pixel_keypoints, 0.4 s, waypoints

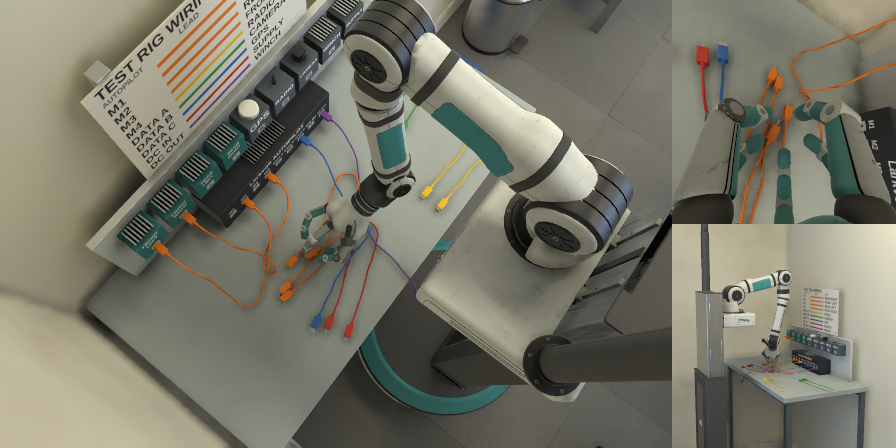R -43 49 1241, -64 58 50, -35 -80 48, 52, tips 0 -34 147, 32 -11 146, 20 27 146, -20 28 146, -33 -11 146. Base. Camera 2126, 2 -29 -96

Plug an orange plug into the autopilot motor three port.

R507491521479558519468516521t500500500i499500500m500500500r500501500l500500500 B500499500
